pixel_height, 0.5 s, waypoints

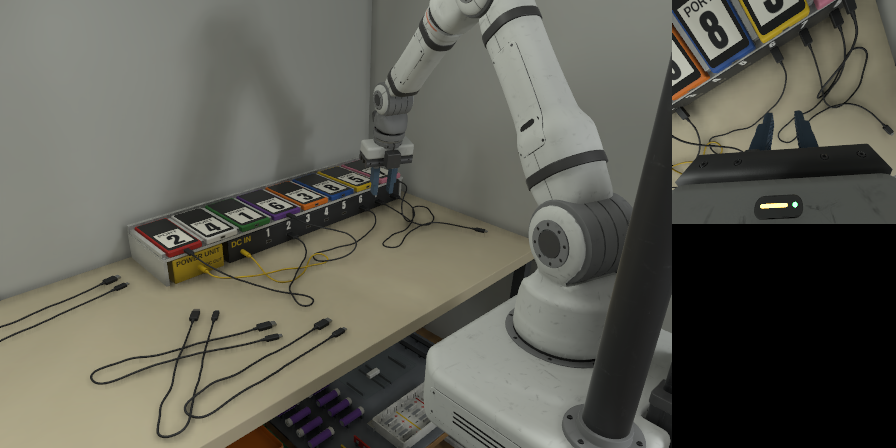R 108 488 1228, -6 98 17, 95 0 31, 28. Base. Camera 600, 0 43 90, 100 0 0

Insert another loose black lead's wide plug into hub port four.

R341216109499566500500 B500500500
